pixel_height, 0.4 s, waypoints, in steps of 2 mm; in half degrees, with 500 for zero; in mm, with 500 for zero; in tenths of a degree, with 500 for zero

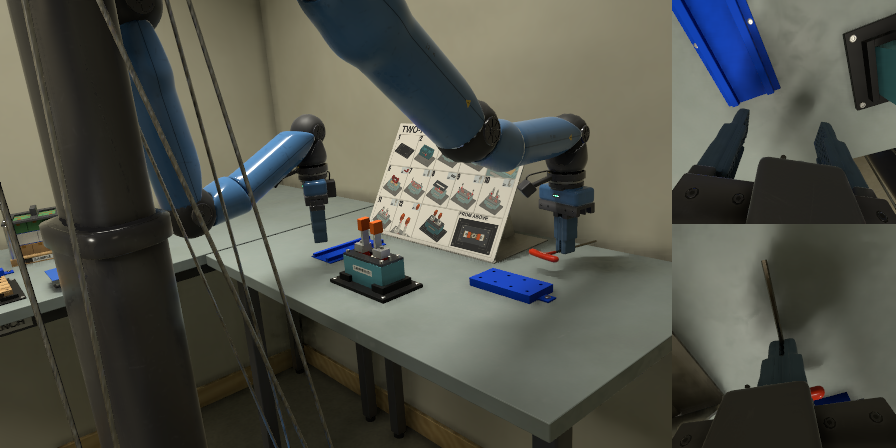R 417 394 1081, 0 100 0, 44 0 -90, 3. L -74 357 1224, 0 100 0, 10 0 -100, 70. Base. Camera 1238, -3 27 96, 99 10 0

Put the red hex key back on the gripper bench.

R565251416500500500497 L319231441 B500500500
